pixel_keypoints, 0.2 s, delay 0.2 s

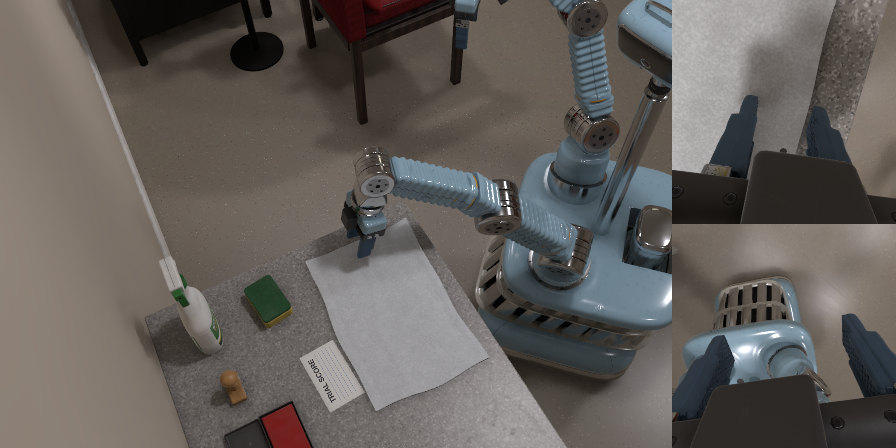R 333 -495 1748, 10 54 84, 34 -81 48, 94. L 49 38 1451, -10 61 79, -39 -75 53, 44. Camera 2188, -10 -54 -84

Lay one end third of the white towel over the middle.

R632153500623232500634188500 L531477507
